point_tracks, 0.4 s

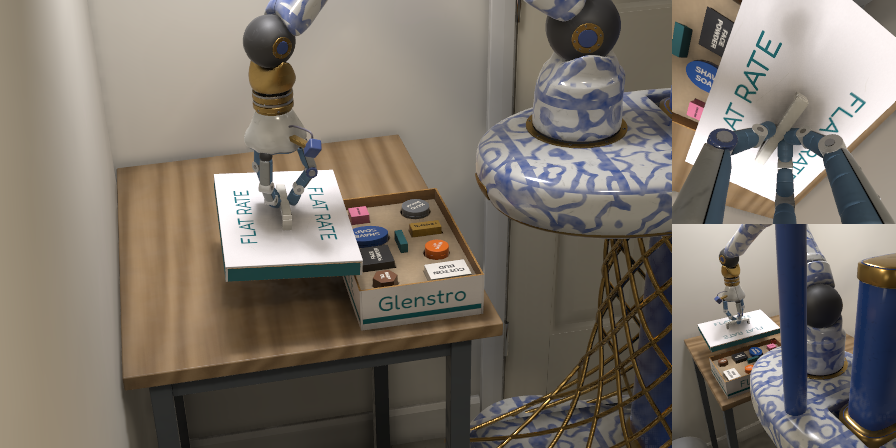R -86 -40 1703, 3 87 49, -98 11 -14, 8, tips 0 -19 146, 5 6 145, -7 6 143. Base. Camera 959, -5 -87 -50
0: (273.7, 125.0, 1.644)
1: (287.4, 196.0, 1.705)
2: (269.3, 198.0, 1.701)
3: (0.000, -0.019, 0.146)
4: (0.005, 0.006, 0.145)
5: (-0.007, 0.006, 0.143)
base: (0.000, 0.000, 0.000)

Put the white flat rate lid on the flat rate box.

0: (315.0, 115.7, 1.660)
1: (325.6, 186.4, 1.720)
2: (312.7, 188.0, 1.718)
3: (0.000, -0.005, 0.140)
4: (-0.008, -0.005, 0.135)
5: (0.003, -0.002, 0.136)
